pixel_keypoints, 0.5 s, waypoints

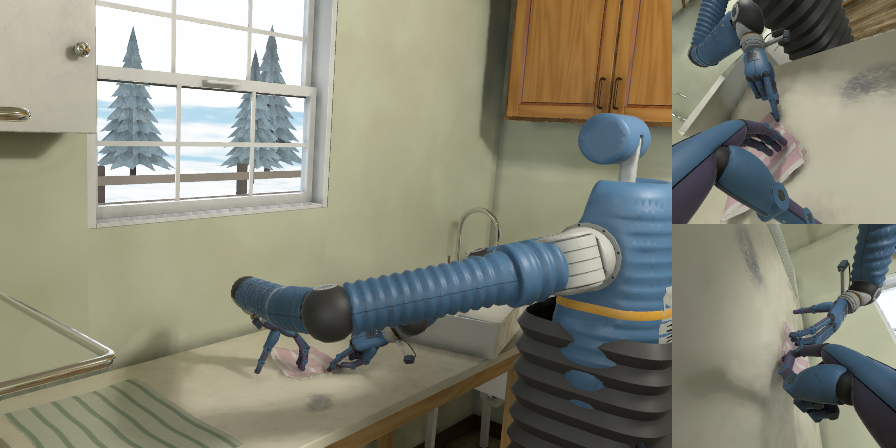R 59 411 1836, -25 78 58, -97 -19 -16, 0, tips 34 90 107, 29 119 141, 6 31 67, -9 29 61. L -153 392 1771, -7 99 15, -91 0 -40, 110, tips 15 21 141, 23 -104 142, 6 -104 142, -11 -105 138. Camera 703, 5 -99 -16

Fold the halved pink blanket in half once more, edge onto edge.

R531672500523716500516714500t500500500i502496502m500500500r500500500 L440652496416718497459712495t500500500i500500500m500500500r500500500
